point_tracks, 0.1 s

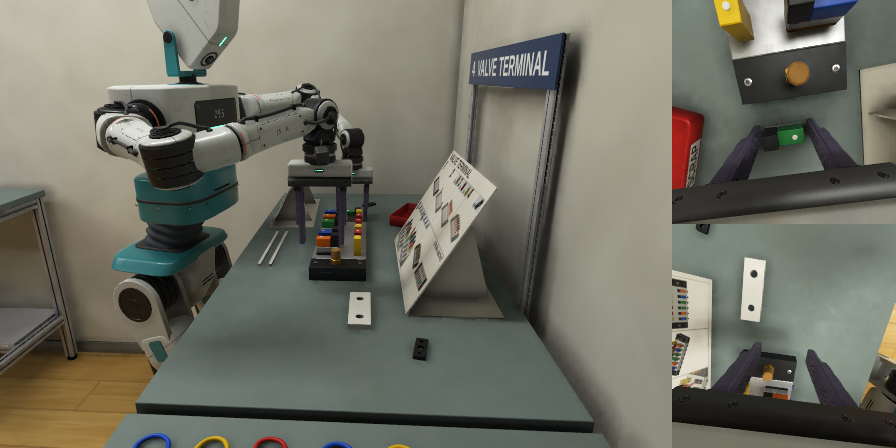R -30 29 941, 1 95 32, -100 -1 7, 72. L 54 -23 1447, 1 95 32, -100 -1 7, 72. Base. Camera 454, -1 -95 -32
0: (319.6, 182.2, 0.903)
1: (342.4, 236.9, 0.938)
2: (299.7, 236.4, 0.944)
10: (351.4, 180.8, 1.409)
11: (337.5, 216.0, 1.450)
12: (365.4, 216.4, 1.444)
base: (0.000, 0.000, 0.000)

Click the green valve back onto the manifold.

0: (319.7, 182.3, 0.903)
1: (342.3, 237.0, 0.938)
2: (299.6, 236.4, 0.944)
10: (351.4, 180.5, 1.408)
11: (341.5, 215.8, 1.449)
12: (361.2, 216.0, 1.445)
